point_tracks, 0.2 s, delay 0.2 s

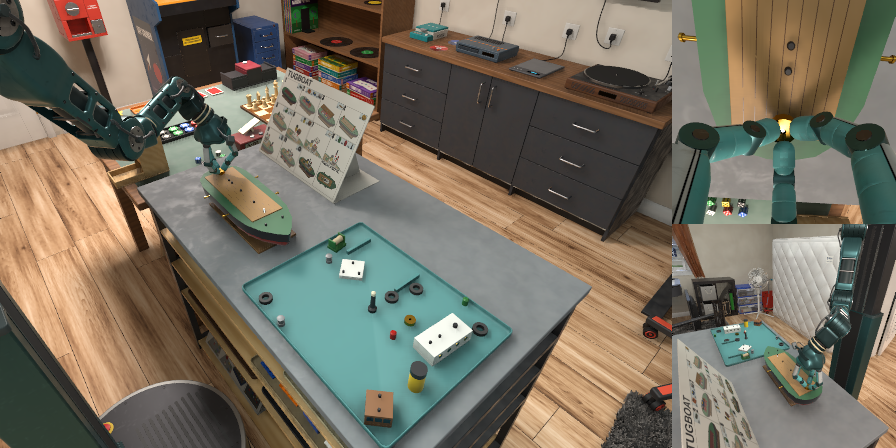R -341 -164 1238, 0 78 62, -97 16 -20, 11, tips 0 -13 148, 13 7 149, -12 7 149. Base. Camera 1586, 0 -78 -63
0: (210.7, 128.8, 1.164)
1: (223.7, 166.0, 1.241)
2: (212.9, 167.4, 1.235)
3: (0.000, -0.013, 0.148)
4: (0.013, 0.007, 0.149)
5: (-0.012, 0.007, 0.149)
base: (0.000, 0.000, 0.000)

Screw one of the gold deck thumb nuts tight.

0: (211.1, 128.7, 1.165)
1: (222.2, 166.1, 1.241)
2: (215.2, 167.0, 1.237)
3: (0.000, -0.003, 0.142)
4: (-0.006, -0.004, 0.136)
5: (0.007, -0.004, 0.136)
